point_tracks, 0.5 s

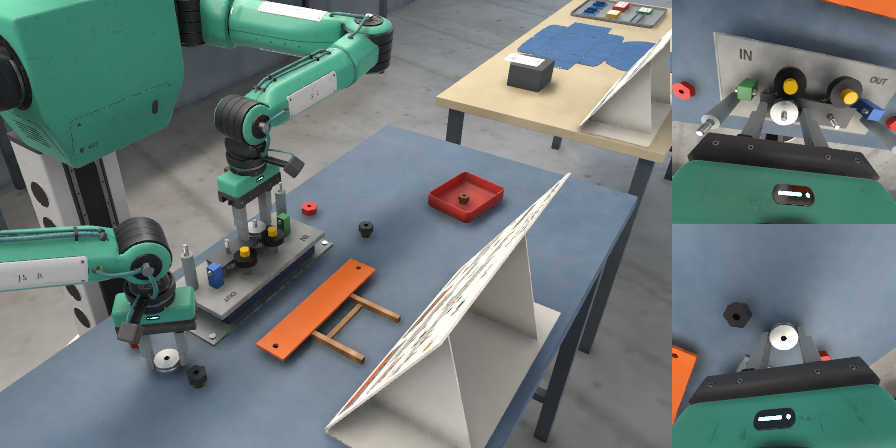R -261 206 922, 0 82 57, -99 9 -12, 39. L -147 3 1082, 1 82 57, -58 47 -66, 50. Base. Camera 713, -1 -82 -57
0: (152.1, 298.3, 0.853)
1: (185.6, 354.4, 0.925)
2: (146.4, 358.7, 0.918)
10: (247.4, 166.7, 1.013)
11: (240.5, 233.8, 1.059)
12: (266.3, 215.7, 1.105)
base: (0.000, 0.000, 0.000)

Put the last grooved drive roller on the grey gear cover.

0: (147.6, 228.4, 0.810)
1: (179.1, 290.6, 0.886)
2: (146.7, 299.1, 0.871)
10: (264.8, 122.1, 0.982)
11: (261.6, 194.5, 1.024)
12: (278.5, 175.1, 1.077)
